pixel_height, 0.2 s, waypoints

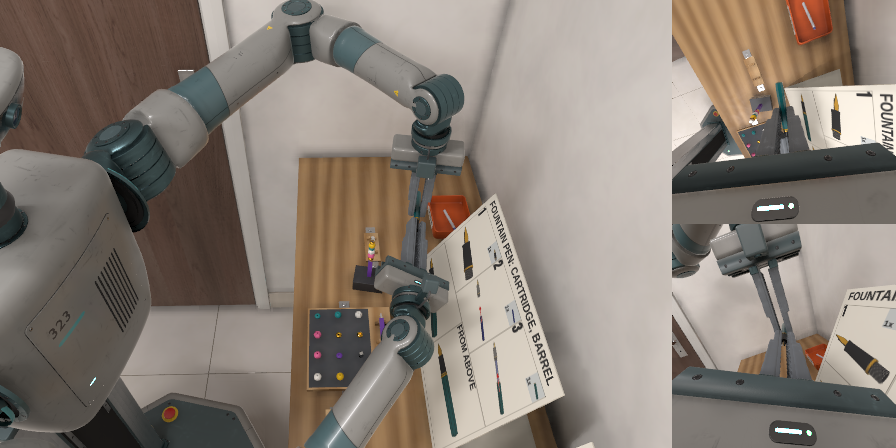R 165 751 682, 16 0 99, 90 42 -14, 9. L 172 746 729, 0 100 0, 99 0 -16, 11. Base. Camera 978, 1 74 68, 100 -1 0

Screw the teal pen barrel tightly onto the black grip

R415227226500501500513 L416208231500501500489 B500500500
